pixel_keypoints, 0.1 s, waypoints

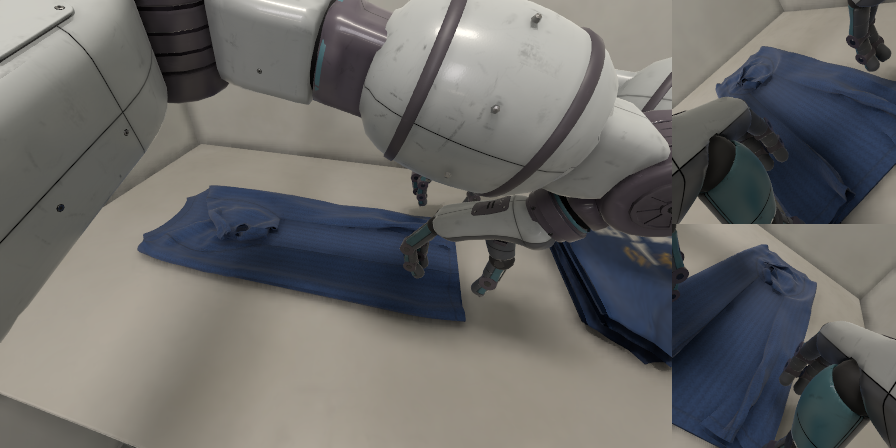R 237 -54 591, -1 76 65, -97 -17 19, 70, tips 22 13 153, 30 103 155, 6 103 155. L 181 78 433, 0 77 64, 86 33 -39, 70, tips 21 -13 153, 30 -103 154, 6 -103 154. Base. Head 0 40. Camera 1244, 0 -77 -64

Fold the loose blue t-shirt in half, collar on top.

R622390510626471510587462508t500501500i500500500m500500500 L633490517641594512581560515t500500500i500500500m500500500 B500500500
